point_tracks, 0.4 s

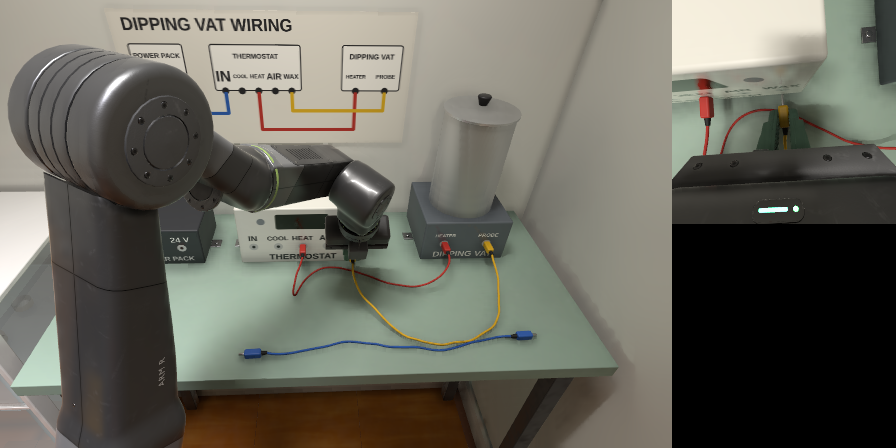R 33 59 806, -4 46 89, 100 -1 5, 12. Camera 593, 2 -79 -61
0: (356.8, 225.2, 0.699)
1: (343.6, 253.0, 0.805)
2: (359.6, 252.8, 0.806)

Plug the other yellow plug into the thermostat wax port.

0: (356.7, 223.6, 0.702)
1: (346.5, 251.5, 0.808)
2: (356.5, 251.3, 0.809)
